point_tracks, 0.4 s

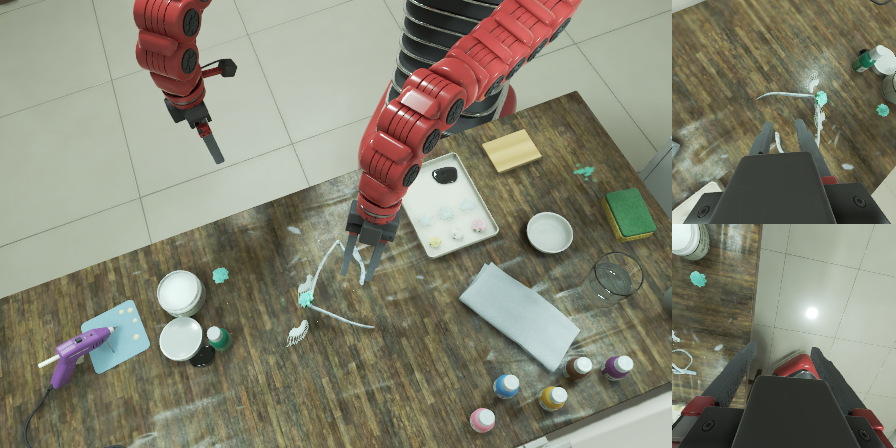R -241 -161 1066, 8 43 90, -43 -80 42, 80. L 38 83 986, -19 75 63, -97 -24 -1, 33. Camera 1021, -7 -43 -90
0: (189.8, 99.9, 0.958)
1: (218.3, 158.7, 1.045)
2: (200.9, 120.2, 1.087)
10: (372.2, 218.6, 0.910)
11: (341.6, 266.4, 0.985)
12: (370.9, 273.5, 0.986)

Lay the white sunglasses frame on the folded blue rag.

0: (189.8, 99.9, 0.958)
1: (218.3, 158.6, 1.046)
2: (201.0, 120.1, 1.087)
10: (342.4, 219.2, 0.926)
11: (307.3, 259.9, 1.003)
12: (334.4, 271.7, 1.004)
